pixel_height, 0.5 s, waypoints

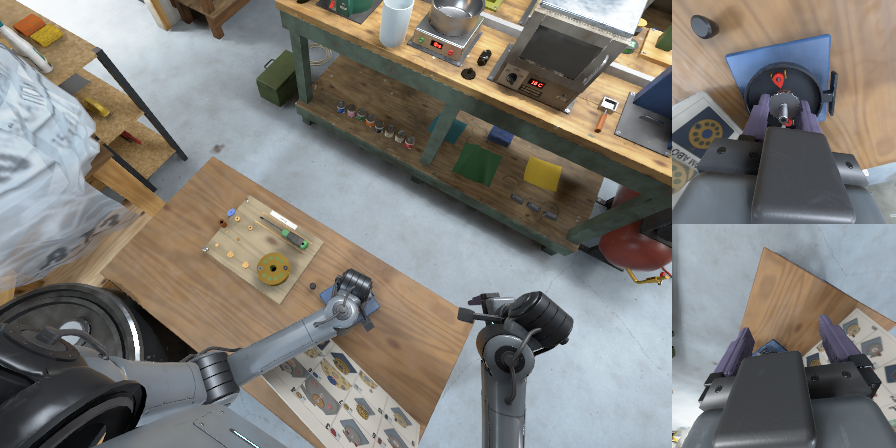R 330 713 39, 0 100 0, 5 0 -100, 94. L 43 909 126, 0 100 0, 97 0 23, 41. Base. Camera 965, 0 93 38, 100 0 0

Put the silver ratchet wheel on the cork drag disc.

R480325252 L350298052500499500515 B500500500
